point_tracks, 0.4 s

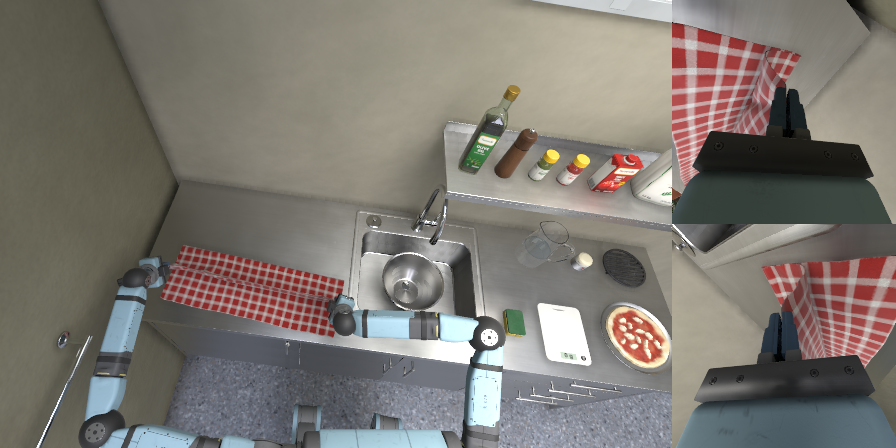R 11 272 1288, -10 -15 98, -40 91 10, 2. L -605 148 1297, 0 -14 99, -12 -98 -14, 2. Camera 2255, 9 -52 -85
0: (342.1, 314.8, 1.170)
1: (339.3, 298.6, 1.287)
2: (336.8, 304.2, 1.289)
10: (144.7, 274.6, 1.179)
11: (161.6, 262.1, 1.296)
12: (162.8, 268.1, 1.299)

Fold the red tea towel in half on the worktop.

0: (338.7, 326.3, 1.185)
1: (336.4, 309.6, 1.302)
2: (334.0, 314.8, 1.304)
10: (144.5, 286.4, 1.195)
11: (161.0, 273.3, 1.313)
12: (162.6, 278.6, 1.315)
